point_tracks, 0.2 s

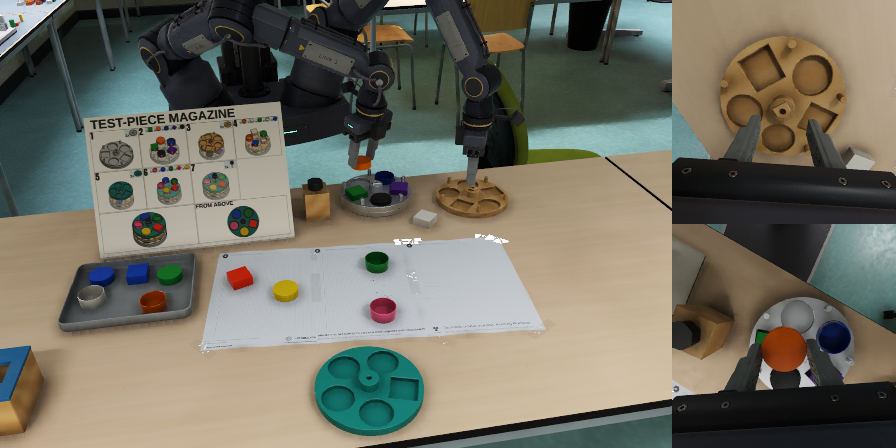R 61 -157 1390, -12 74 66, 74 -38 56, 48. L 323 -119 1394, 3 85 53, -28 52 -81, 50. Base. Camera 722, -3 -85 -53
0: (368.7, 112.9, 1.311)
1: (350.2, 161.4, 1.371)
2: (370.8, 152.4, 1.409)
10: (475.9, 125.6, 1.330)
11: (469.7, 179.7, 1.366)
12: (472.4, 166.3, 1.423)
base: (0.000, 0.000, 0.000)

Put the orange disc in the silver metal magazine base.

0: (367.3, 115.0, 1.348)
1: (349.7, 162.3, 1.407)
2: (368.2, 153.4, 1.446)
10: (476.0, 125.7, 1.330)
11: (469.8, 179.7, 1.366)
12: (472.4, 166.4, 1.423)
